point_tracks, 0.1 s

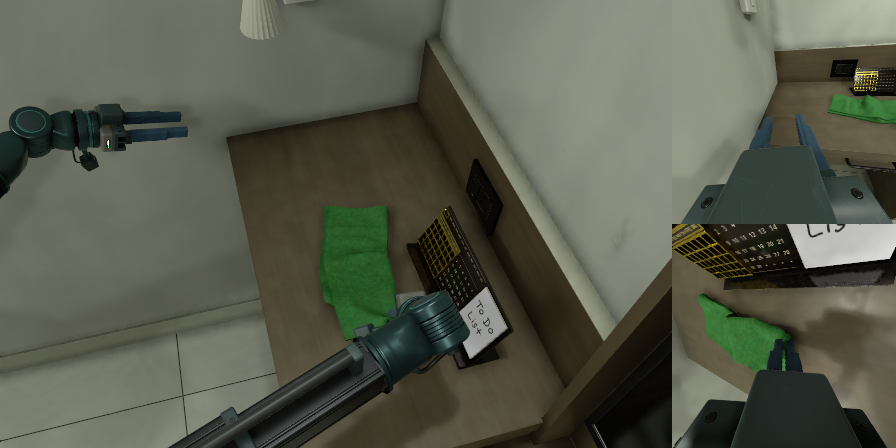R 99 157 981, -12 13 98, 13 98 -11, 4. L -290 -182 1070, 87 -14 47, 42 72 -56, 34. Camera 1706, 0 -61 -80
0: (412.6, 319.1, 0.863)
1: (393.4, 309.6, 0.982)
2: (395.5, 324.0, 0.980)
10: (107.1, 127.3, 1.014)
11: (180.4, 132.6, 1.055)
12: (172.6, 114.4, 1.086)

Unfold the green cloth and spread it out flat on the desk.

0: (411.7, 321.8, 0.869)
1: (392.7, 311.7, 0.988)
2: (394.9, 326.9, 0.985)
10: (108.0, 129.7, 1.019)
11: (180.9, 134.9, 1.060)
12: (173.2, 116.7, 1.090)
